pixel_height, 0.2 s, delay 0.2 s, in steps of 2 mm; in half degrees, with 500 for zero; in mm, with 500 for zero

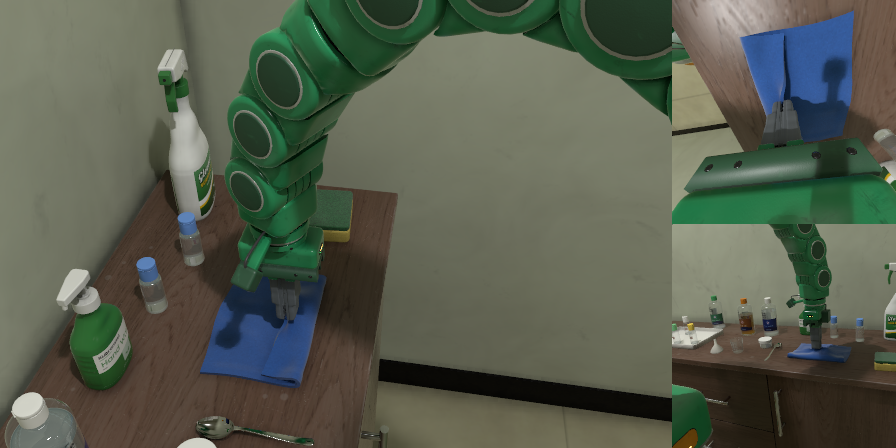R -64 625 574, 2 100 -1, -98 2 18, 2. Camera 1473, 0 65 76, 100 0 0

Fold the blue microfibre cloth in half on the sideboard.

R244303421501500501498
